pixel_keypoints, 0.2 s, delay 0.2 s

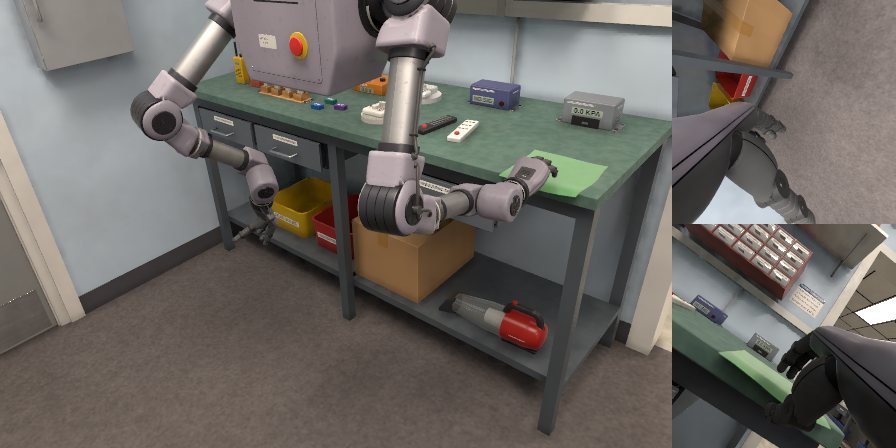R 471 -100 1261, 52 23 82, 37 -93 3, 42, tips 15 18 124, 23 75 126, 5 75 126, -13 76 122, -34 77 109. L -246 44 1515, -62 69 37, -55 -5 -83, 96, tips 15 12 123, 26 -105 124, 5 -106 125, -16 -106 122, -40 -102 103. Base. Camera 1486, -8 -86 -51

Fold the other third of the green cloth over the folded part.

R676433513689466511698426504t500500500i500501500m500500500r500499500l500500500 L439478500 B500500500
